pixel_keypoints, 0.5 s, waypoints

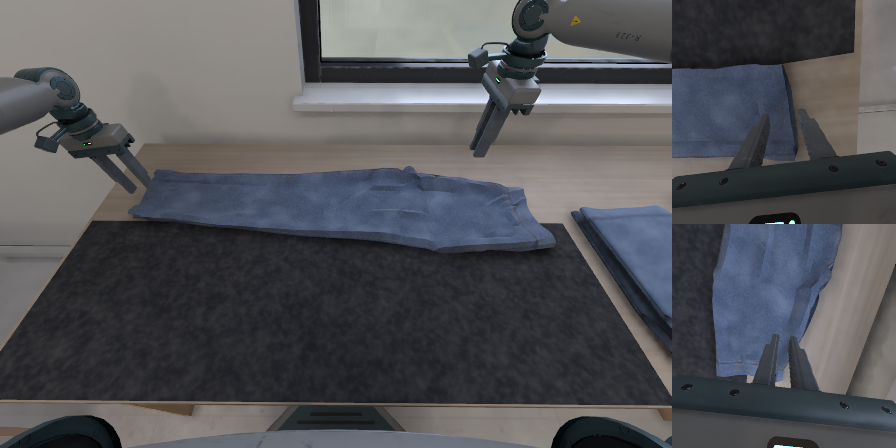R 326 -173 638, 0 62 78, 0 -78 62, 16. L -512 -98 732, 13 61 78, -99 8 11, 46. Base. Head 0 52. Camera 558, 0 -62 -79

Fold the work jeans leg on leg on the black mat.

R665309500 L278401533300456528323452529 B500500500
